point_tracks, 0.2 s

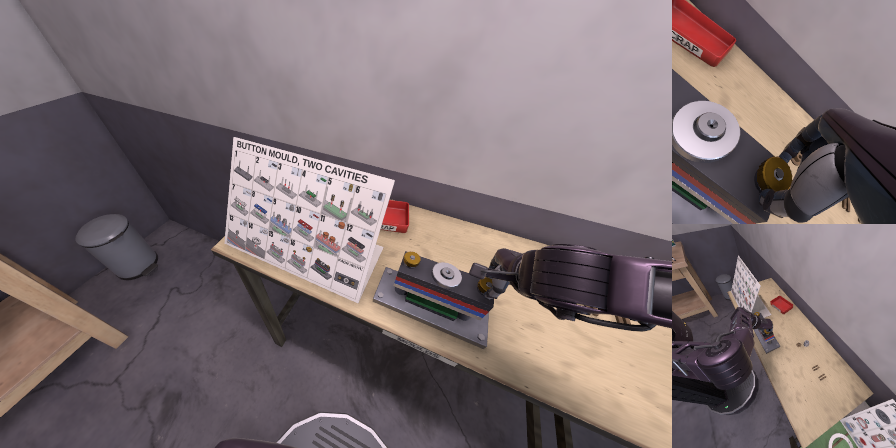R 287 114 461, 0 69 72, 43 -65 62, 16, tips 13 19 104, 13 59 105, 5 37 57, -8 33 52, -18 33 47. Base. Camera 561, 0 -69 -72
0: (523.9, 243.3, 0.374)
1: (488.3, 292.0, 0.449)
2: (489.1, 276.4, 0.472)
3: (0.013, 0.019, 0.104)
4: (0.013, 0.059, 0.105)
5: (0.005, 0.037, 0.057)
6: (-0.008, 0.033, 0.052)
7: (-0.018, 0.033, 0.047)
base: (0.000, 0.000, 0.000)

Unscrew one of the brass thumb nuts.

0: (523.7, 243.2, 0.374)
1: (488.1, 291.9, 0.449)
2: (488.9, 276.3, 0.472)
3: (0.012, 0.018, 0.104)
4: (0.012, 0.060, 0.105)
5: (0.005, 0.037, 0.056)
6: (-0.008, 0.034, 0.051)
7: (-0.018, 0.034, 0.045)
